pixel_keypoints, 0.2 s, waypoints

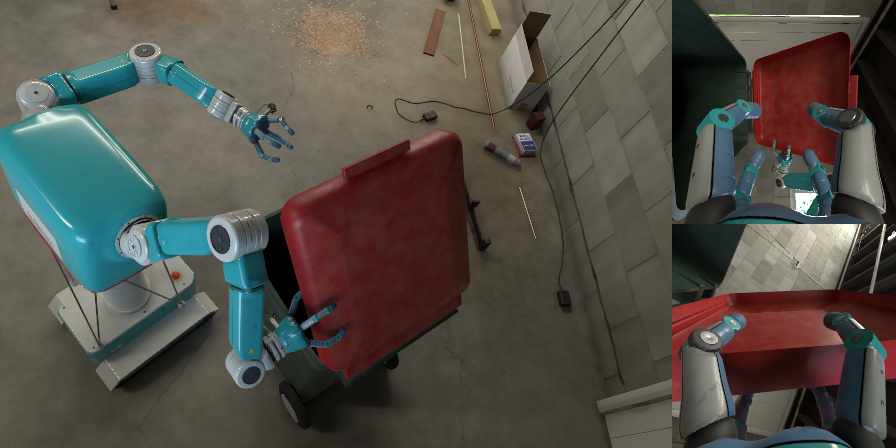R -22 197 1120, 80 -49 34, 21 -30 -93, 105, tips 0 -59 123, 61 0 123, 0 59 123, -59 0 123. L -144 -215 1351, 81 55 -18, 50 -83 -26, 69, tips 0 41 123, 40 0 123, 0 -41 123, -41 0 123. Camera 2111, 17 -49 -86

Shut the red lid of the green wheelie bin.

R433652551475627547475593558t500500500i498500501m500500500r500500500 L412347499454361499440399498i500500500m500500500r499500499
